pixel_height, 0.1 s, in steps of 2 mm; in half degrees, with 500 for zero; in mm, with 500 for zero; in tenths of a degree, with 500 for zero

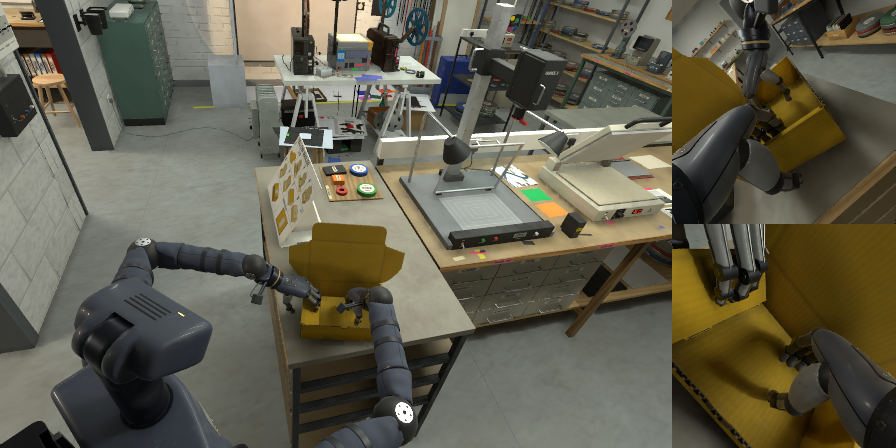R 131 982 747, 0 100 0, -31 0 95, 44, tips 15 17 124, 21 76 125, 4 76 125, -13 77 122, -27 79 109. L -29 957 739, 25 97 0, -97 25 0, 58, tips 15 -10 124, 21 -83 125, 4 -83 126, -13 -84 122, -27 -86 110. Base. Camera 1860, 5 63 77, 100 -8 0

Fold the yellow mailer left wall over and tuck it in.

R352315435499500500499t501501500i500500500m500500500r500499500l500500500 L303309448500500507499t500500500i500501500m499502499r500500500 B500500500
